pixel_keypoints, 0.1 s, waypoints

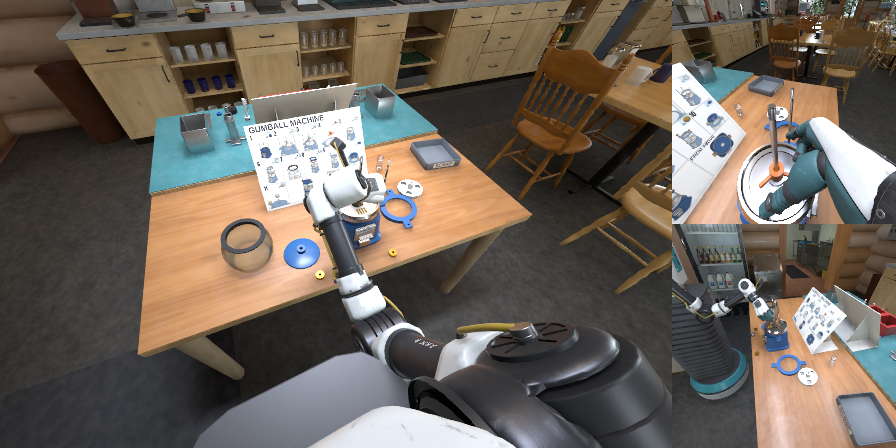R 71 -99 744, -23 11 97, 93 -28 25, 70, tips 15 -12 123, 15 102 125, 6 44 74, -10 40 66, -21 39 59. Base. Head -25 48. Camera 711, 2 -64 -77

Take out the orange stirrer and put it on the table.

R536434528510455528531446520t500516500i499485495m500500500r500500499l500499499 B500500500 E501500
